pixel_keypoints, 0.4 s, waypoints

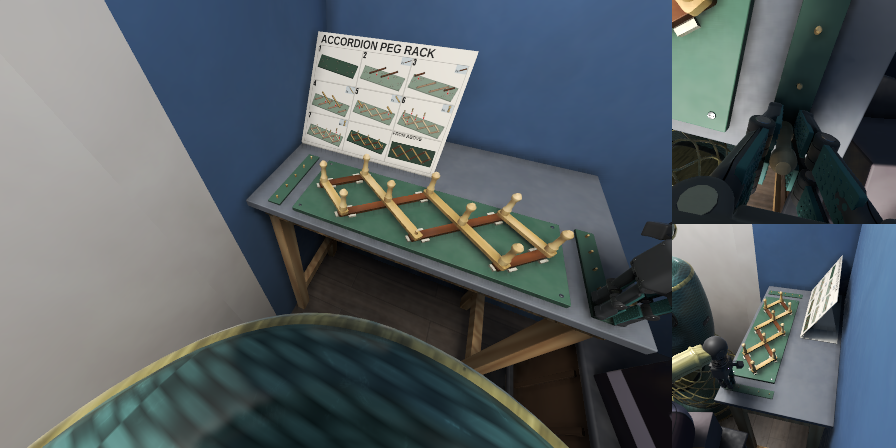R 484 142 423, 0 64 77, 91 32 -27, 15. Base. Camera 435, 0 -64 -77

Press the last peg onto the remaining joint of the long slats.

R868547396780602416795610424 B500500500
